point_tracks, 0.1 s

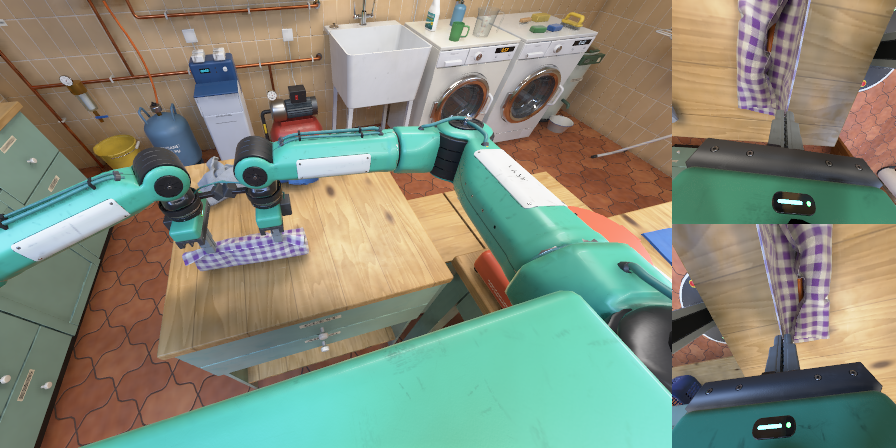R -139 27 611, 1 65 76, -21 -74 64, 2. L -289 52 590, 1 65 76, 21 74 -64, 2. Base. Camera 1429, 0 -62 -78
0: (265.8, 197.8, 0.520)
1: (276.9, 237.9, 0.604)
2: (276.3, 230.8, 0.618)
10: (185.3, 209.5, 0.499)
11: (208.6, 249.4, 0.583)
12: (209.6, 241.7, 0.597)
base: (0.000, 0.000, 0.000)

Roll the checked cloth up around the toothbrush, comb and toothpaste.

0: (265.2, 186.5, 0.530)
1: (276.0, 228.2, 0.613)
2: (275.5, 222.1, 0.626)
10: (186.1, 197.9, 0.510)
11: (208.3, 240.2, 0.591)
12: (209.5, 232.2, 0.607)
